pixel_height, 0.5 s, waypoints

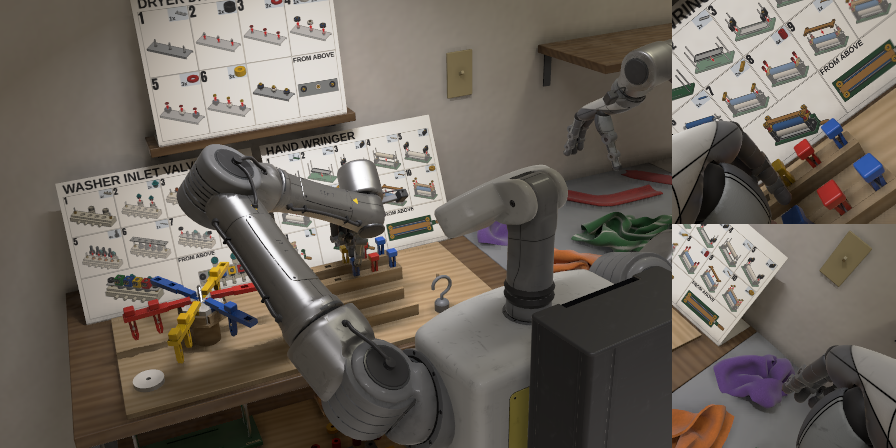R 485 576 1475, 0 100 0, -46 0 89, 104, tips 9 -10 133, 25 112 135, 7 113 135, -11 113 131. L -17 737 1419, 0 100 0, 32 0 -95, 14, tips 15 -29 134, 16 -72 136, 7 -47 80, -11 -43 71. Base. Camera 826, -3 42 91, 100 8 0

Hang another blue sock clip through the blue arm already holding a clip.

R591156250500500500500 L354257083500499500499t500500500i500502500m500500500r500500499 B500500500
